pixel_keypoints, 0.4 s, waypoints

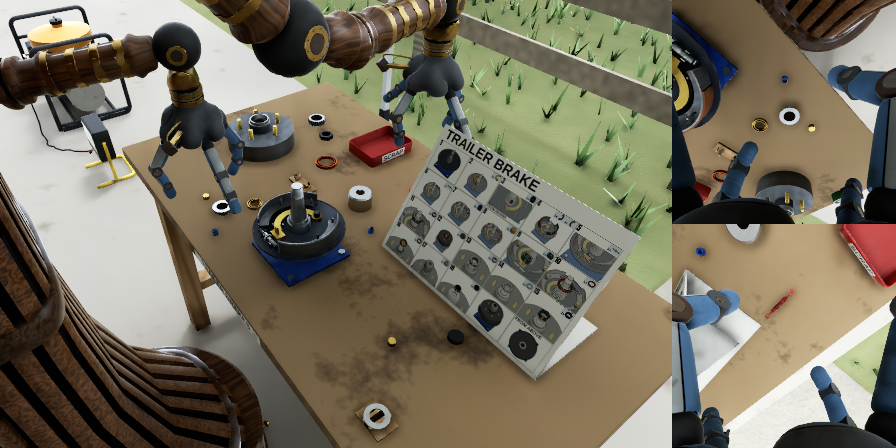R 205 -216 1155, -1 75 66, 84 -36 41, 119, tips 0 -75 179, 145 0 159, 0 64 179, -146 0 158. L -277 -97 1066, 0 75 67, -81 39 -44, 117, tips 0 75 179, 146 0 158, 0 -62 179, -140 0 163. Base. Camera 797, 0 -75 -66

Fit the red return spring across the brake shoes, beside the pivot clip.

R593307521569388527604368513t500517500i502500498m500480497r501500500 L358356500346443508391418493t500483500i500500500m500519496r494500494 B500500500
